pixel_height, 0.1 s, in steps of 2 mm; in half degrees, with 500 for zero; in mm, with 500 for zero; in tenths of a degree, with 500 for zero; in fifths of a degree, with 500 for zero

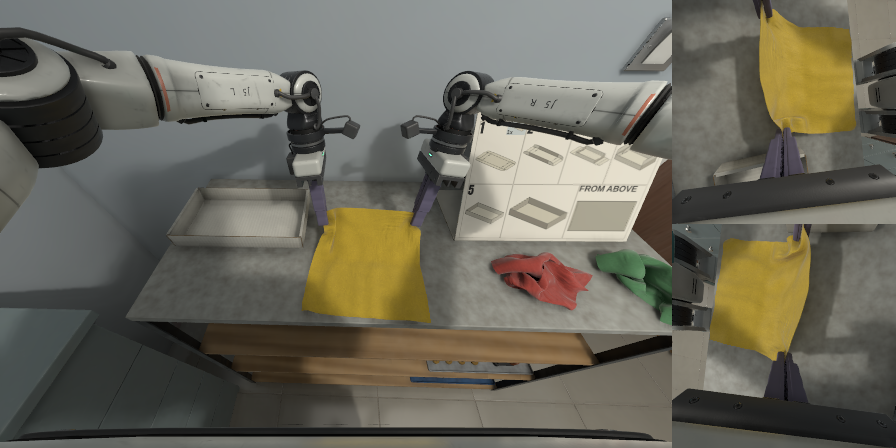R 187 395 363, -13 97 -20, 2 21 98, 2. L -31 395 365, 12 97 -20, -2 -19 -98, 2. Base. Head 0 49. Camera 1354, 0 75 66, 100 0 0

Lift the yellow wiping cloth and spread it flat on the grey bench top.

R411216470502500499498 L322215471502500501498 B500500500 E501500
